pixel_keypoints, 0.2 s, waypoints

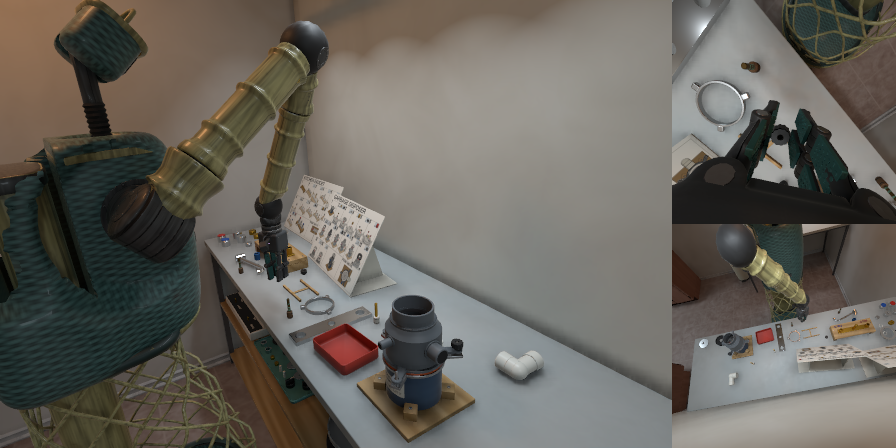R -192 162 1274, 8 95 32, -86 -10 50, 24. Base. Camera 667, -7 -95 -32

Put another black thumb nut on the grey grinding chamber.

R451521482459574484451571481 B500500500
